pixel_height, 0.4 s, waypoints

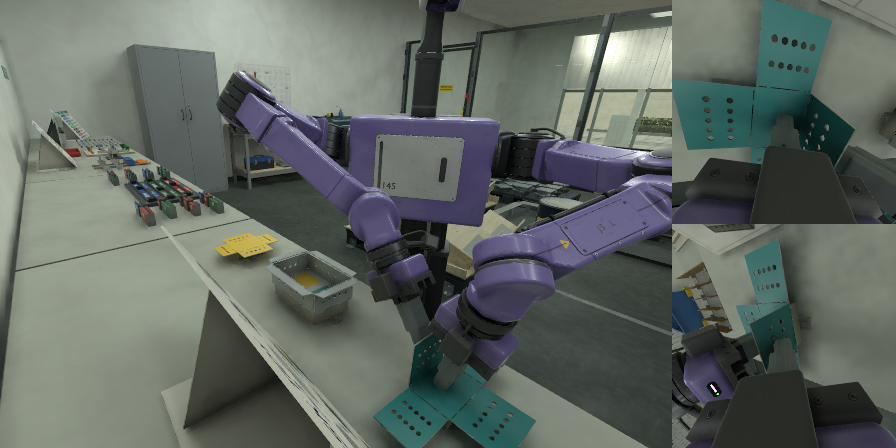R 140 344 418, 37 81 -46, -52 59 62, 0. L 168 383 380, -18 97 19, -62 -26 74, 0. Base. Camera 426, 1 35 94, 100 -2 0

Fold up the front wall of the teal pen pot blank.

R433328057492499494501 L444383028501500500501
